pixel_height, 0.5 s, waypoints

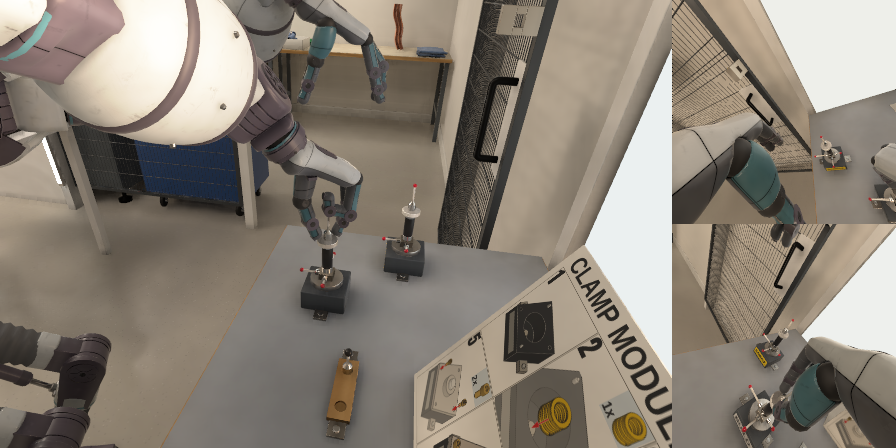R -3 344 555, 0 100 0, 95 0 33, 7, tips 23 39 153, 24 77 155, 9 55 81. L 16 162 734, 0 100 0, -97 0 -24, 119, tips 21 14 152, 30 -130 154, 6 -130 154. Base. Camera 496, 2 52 86, 100 -3 0

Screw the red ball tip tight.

R327227154500488500505t498498500i499504500m499501513 L341093335
